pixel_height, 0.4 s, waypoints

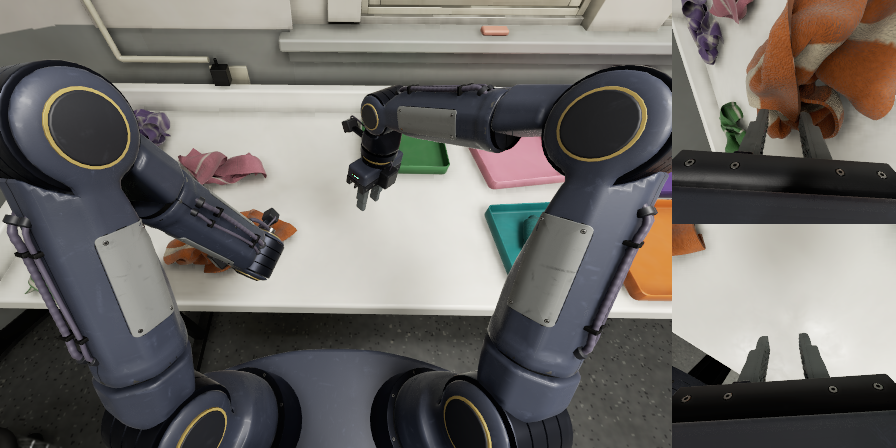R 72 554 435, -6 100 -6, 73 8 68, 33. L -262 605 354, -60 64 47, 51 76 -40, 34. Base. Head 0 56. Camera 681, 0 83 56, 100 0 0

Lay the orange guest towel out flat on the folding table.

R367199127500500500500 L215245057500500500500 B500500500 E500500
